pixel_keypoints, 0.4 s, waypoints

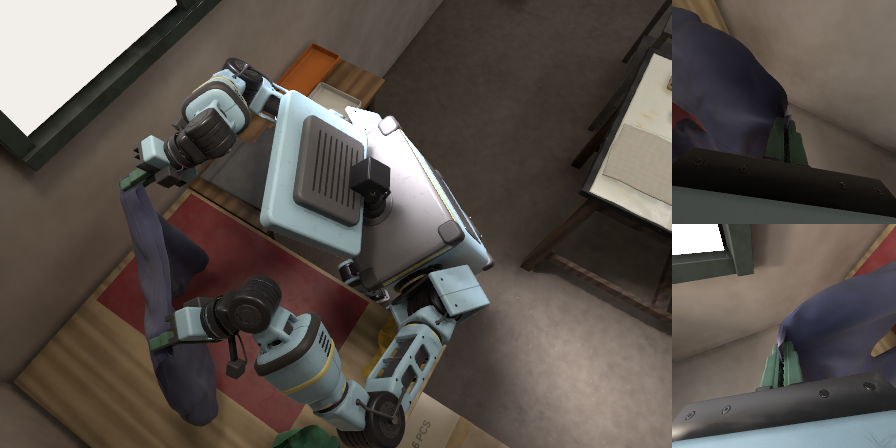R -406 -76 913, -85 43 29, 43 27 86, 3. L -304 207 803, -85 39 34, -44 -20 -88, 3. Base. Camera 1364, 0 -44 -90

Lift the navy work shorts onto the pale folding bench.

R343393508294434512302438506 L374635481316675480324676474 B500500500
